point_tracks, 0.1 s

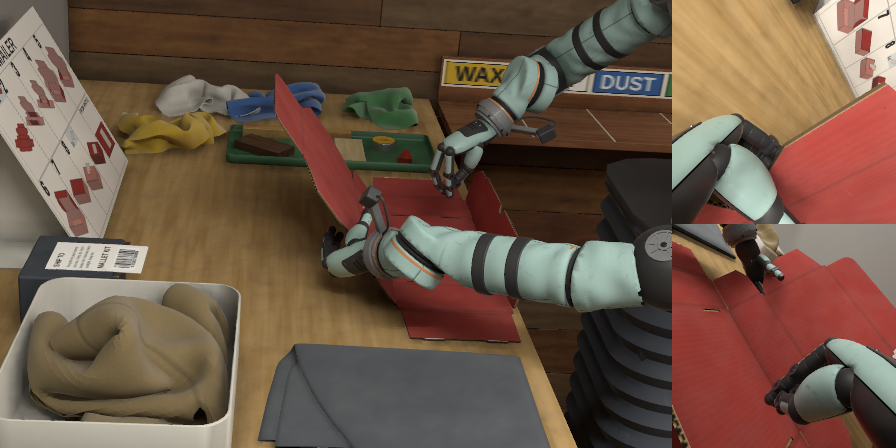R 171 -50 1568, -23 91 33, -88 -5 -47, 0, tips 11 41 102, 17 37 104, 2 39 104. L 2 11 1408, -14 -46 87, 69 -68 -25, 48, tips 5 16 100, 18 -45 105, 3 -44 105. Base. Camera 645, 7 -91 -40
0: (469.3, 114.9, 1.528)
1: (452.9, 190.3, 1.573)
2: (441.9, 189.4, 1.563)
3: (0.011, 0.041, 0.102)
4: (0.017, 0.037, 0.104)
5: (0.002, 0.039, 0.104)
10: (349.9, 275.7, 1.303)
11: (354.1, 214.0, 1.400)
12: (319.7, 247.4, 1.417)
13: (0.005, 0.016, 0.100)
14: (0.018, -0.045, 0.105)
15: (0.003, -0.044, 0.105)
base: (0.000, 0.000, 0.000)

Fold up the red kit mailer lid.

0: (459.4, 104.3, 1.568)
1: (444.8, 178.4, 1.613)
2: (434.8, 178.1, 1.602)
3: (0.016, 0.063, 0.089)
4: (0.016, 0.022, 0.095)
5: (0.005, 0.032, 0.099)
10: (350.1, 276.1, 1.303)
11: (354.1, 214.4, 1.400)
12: (319.9, 247.6, 1.417)
14: (0.018, -0.044, 0.105)
